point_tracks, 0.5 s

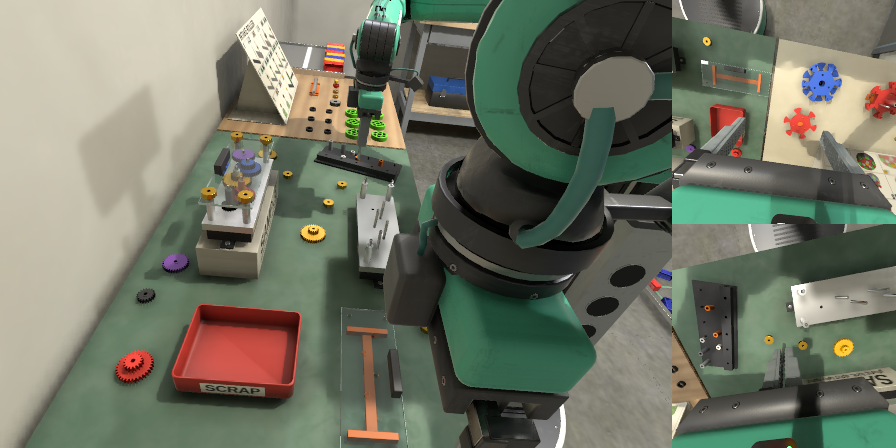R 60 -192 878, -10 78 62, -1 62 -78, 5. L 62 105 254, -10 78 62, -2 62 -78, 110. Base. Camera 552, 10 -78 -62
0: (369.6, 85.9, 0.804)
1: (361.0, 136.0, 0.888)
2: (361.4, 141.0, 0.869)
10: (494.8, 248.3, 0.179)
11: (450.5, 500.4, 0.203)
12: (415.4, 305.4, 0.305)
base: (0.000, 0.000, 0.000)

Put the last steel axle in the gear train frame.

0: (388.7, 109.3, 0.749)
1: (377.7, 161.0, 0.831)
2: (378.4, 165.7, 0.816)
10: (495.1, 248.8, 0.179)
11: (450.5, 501.0, 0.203)
12: (415.4, 305.7, 0.305)
